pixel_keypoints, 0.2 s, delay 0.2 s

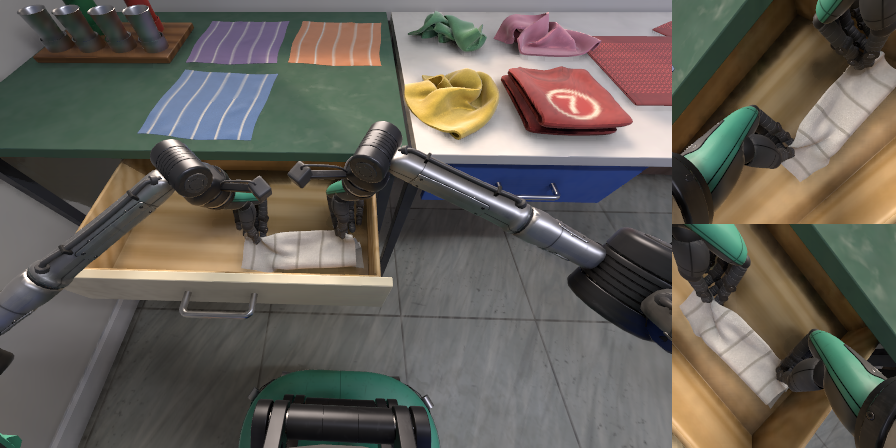R 7 15 532, 0 83 56, -31 -53 79, 0, tips 12 42 124, 17 49 125, 3 51 127, -13 48 121, -28 49 109. L -163 23 541, 0 80 60, -27 58 -77, 0, tips 16 -38 125, 23 -53 126, 3 -51 127, -13 -47 122, -27 -49 110. Base. Camera 1151, -1 -52 -85

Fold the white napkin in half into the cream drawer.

R504429546505509551502501549t505524489i501487494m502491495r500500500l500500500 L412441535421520529427509536t501472488i497516494m502510495r500501500l500500500 B500500500
